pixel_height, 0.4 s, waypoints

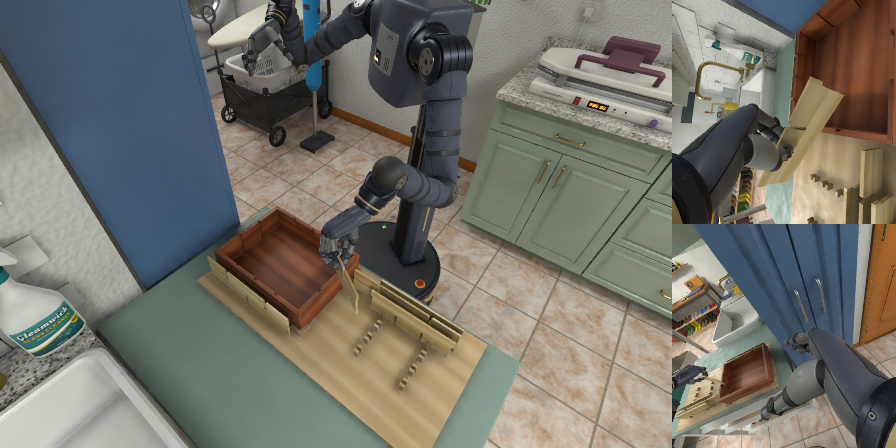R -181 404 1057, 36 54 -77, -93 13 -34, 96, tips 15 -12 123, 21 106 124, 4 106 125, -13 107 122, -28 104 102. L 19 632 517, 5 89 -45, 100 -1 8, 0, tips 17 -42 122, 21 -58 125, 3 -55 123, -10 -40 66, -21 -39 60. Base. Camera 809, 1 70 71, 100 -1 0

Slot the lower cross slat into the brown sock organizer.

R269061405 L302239177500550500500t502483492i500510496m501507497r500500500l500500501 B500500500
